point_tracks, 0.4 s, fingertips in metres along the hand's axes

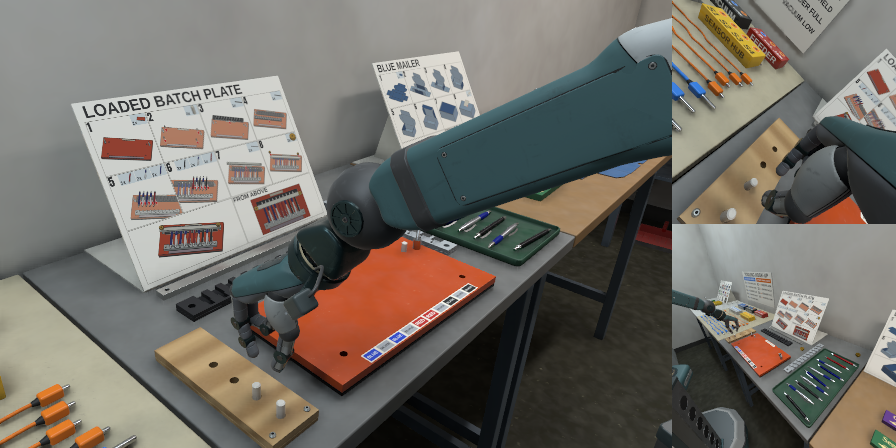R -80 145 603, -4 91 42, -81 -28 52, 11, tips 15 28 124, 15 65 126, 6 43 74. Base. Camera 460, 5 -90 -42
0: (262.4, 258.3, 0.553)
1: (274.4, 358.0, 0.595)
2: (253.8, 346.8, 0.612)
3 thumb: (0.015, 0.028, 0.124)
4 index: (0.015, 0.065, 0.126)
5 middle: (0.006, 0.043, 0.074)
base: (0.000, 0.000, 0.000)

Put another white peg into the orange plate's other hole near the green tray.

0: (253.5, 291.4, 0.557)
1: (265.9, 387.4, 0.601)
2: (245.1, 375.9, 0.616)
5 middle: (0.006, 0.044, 0.074)
